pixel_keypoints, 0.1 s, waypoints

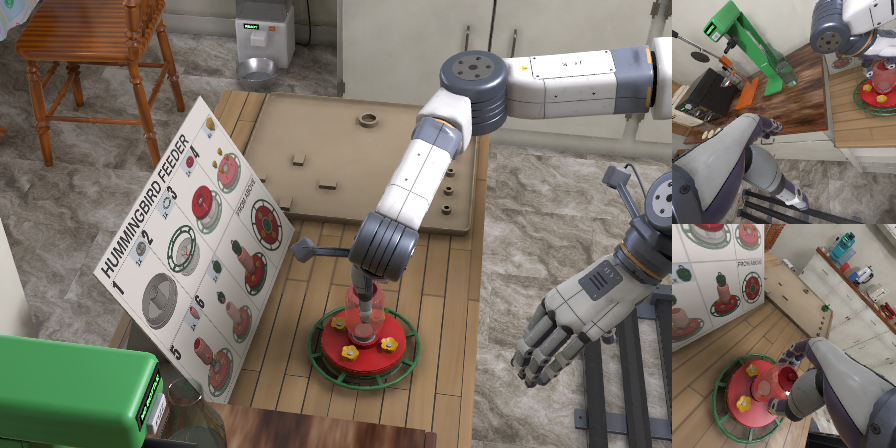R 42 108 1364, -2 76 65, 2 -65 76, 50, tips 14 13 124, 24 78 125, 6 78 124, -10 43 56, -22 41 51. L 268 146 1087, 0 75 66, 94 -23 26, 96, tips 15 12 123, 21 -106 124, 4 -106 125, -13 -107 122, -28 -104 102. Base. Camera 1099, 0 -75 -66

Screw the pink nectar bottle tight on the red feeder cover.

R529517501528628506527586498t500499500i500501500m500500501r501500500l501499501 L744575501 B500500500
